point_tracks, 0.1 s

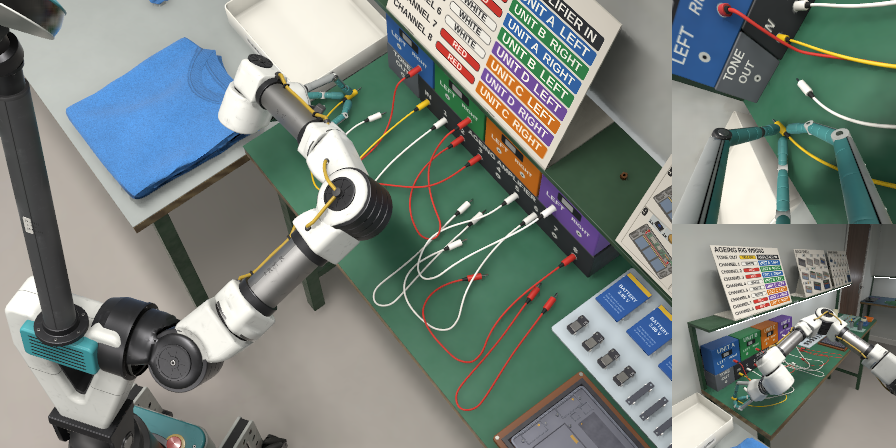R 17 -257 2182, 65 -16 75, -43 73 53, 12, tips 0 -14 200, 11 4 199, -11 4 199. Base. Camera 1829, -9 -46 -89
0: (304.0, 101.1, 2.092)
1: (346.8, 90.4, 2.173)
2: (339.8, 103.0, 2.191)
3: (0.000, -0.014, 0.200)
4: (0.011, 0.004, 0.199)
5: (-0.011, 0.004, 0.199)
base: (0.000, 0.000, 0.000)

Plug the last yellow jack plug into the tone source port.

0: (304.4, 101.7, 2.094)
1: (347.2, 91.1, 2.175)
2: (340.2, 103.8, 2.192)
3: (0.000, -0.019, 0.200)
4: (0.005, 0.003, 0.197)
5: (-0.004, 0.003, 0.197)
